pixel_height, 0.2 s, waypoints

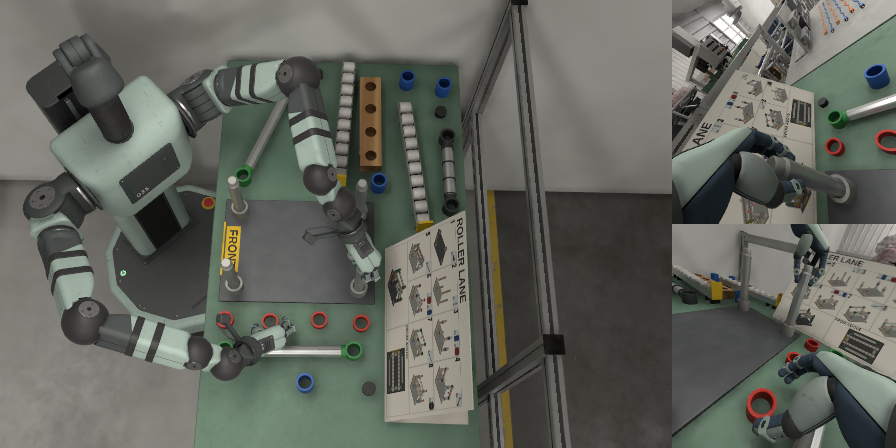R -124 1608 391, -8 85 52, 99 0 16, 56, tips 13 5 105, 20 73 106, 5 73 105, -9 34 56. L 83 1490 486, 2 100 -2, -63 2 78, 20, tips 12 -22 104, 20 -55 105, 5 -55 105, -9 -36 47. Base. Camera 1656, 2 93 37, 100 -2 0

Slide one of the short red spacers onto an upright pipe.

R270322027500500500501t500500500i500500500m500500500r500501499 L361270165500500500486t501483495i499508498m501510497r500500500 B500500500
